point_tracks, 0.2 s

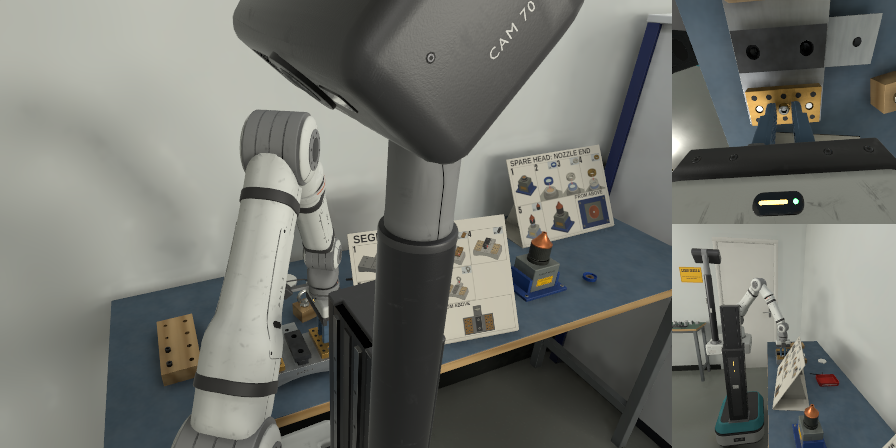R -27 256 1066, 1 88 48, -39 -44 81, 18. Base. Camera 806, 0 -88 -47
0: (322.6, 291.1, 1.009)
1: (326.6, 337.7, 1.051)
2: (320.6, 327.4, 1.082)
base: (0.000, 0.000, 0.000)

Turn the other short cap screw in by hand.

0: (322.7, 291.9, 1.010)
1: (327.3, 339.5, 1.049)
2: (320.1, 327.1, 1.086)
